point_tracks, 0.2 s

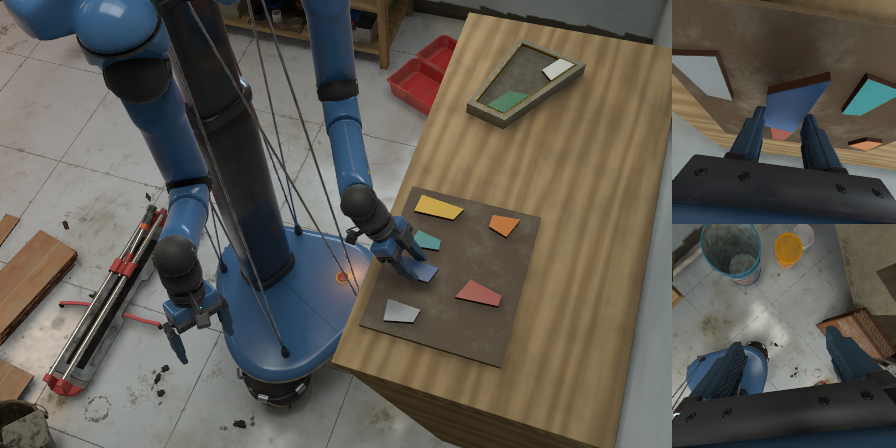R -257 231 1450, 13 78 61, -78 46 -42, 94. L 177 94 1658, 58 63 52, 42 -78 47, 43. Base. Camera 1511, -8 -55 -83
0: (188.5, 296.6, 1.377)
1: (228.5, 325.7, 1.474)
2: (178.6, 356.4, 1.426)
10: (384.7, 231.7, 1.596)
11: (419.2, 253.8, 1.673)
12: (408.9, 276.3, 1.643)
base: (0.000, 0.000, 0.000)

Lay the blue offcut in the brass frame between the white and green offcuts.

0: (188.6, 296.6, 1.377)
1: (228.5, 325.7, 1.474)
2: (178.7, 356.3, 1.426)
10: (385.8, 229.9, 1.596)
11: (419.5, 253.6, 1.670)
12: (410.9, 272.8, 1.645)
